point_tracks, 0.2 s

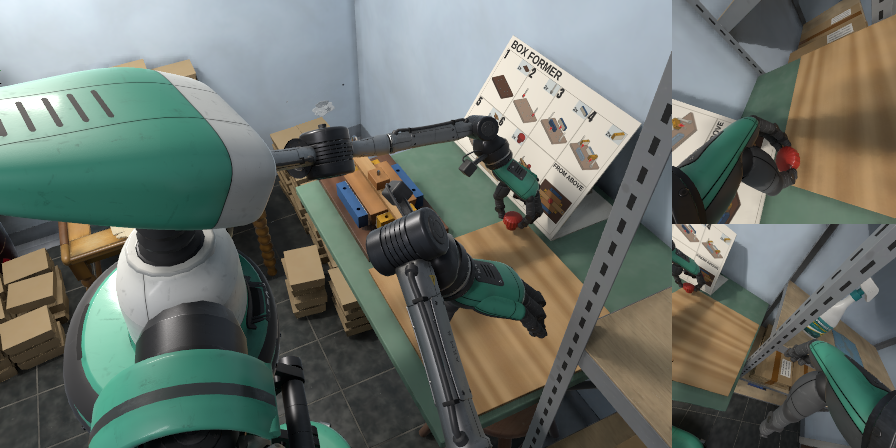R 183 124 707, 7 70 71, 98 -19 9, 96, tips 15 -12 123, 21 106 124, 4 106 125, -13 107 122, -28 104 102. L 388 -15 1225, 7 70 71, -84 -34 42, 31, tips 15 -25 124, 24 -70 125, 7 -71 125, -10 -41 57, -21 -41 52. Base. Camera 1743, -8 -70 -71
0: (491.3, 259.1, 0.622)
1: (435.6, 331.0, 0.702)
2: (522.9, 311.8, 0.712)
3: (0.015, -0.012, 0.123)
4: (0.021, 0.106, 0.124)
5: (0.004, 0.106, 0.125)
6: (-0.013, 0.107, 0.122)
7: (-0.028, 0.104, 0.102)
10: (520.8, 174.5, 1.140)
11: (500.6, 212.4, 1.236)
12: (523.1, 220.2, 1.214)
13: (0.015, -0.025, 0.124)
14: (0.024, -0.070, 0.125)
15: (0.007, -0.071, 0.125)
16: (-0.010, -0.041, 0.057)
17: (-0.021, -0.041, 0.052)
base: (0.000, 0.000, 0.000)

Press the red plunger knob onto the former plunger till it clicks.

0: (491.1, 259.0, 0.622)
1: (435.3, 330.9, 0.702)
2: (522.7, 311.7, 0.712)
10: (522.4, 166.6, 1.126)
11: (505.3, 206.8, 1.218)
12: (521.3, 212.3, 1.203)
13: (0.017, -0.047, 0.117)
14: (0.022, -0.059, 0.122)
15: (0.006, -0.060, 0.121)
16: (-0.011, -0.042, 0.056)
17: (-0.021, -0.042, 0.051)
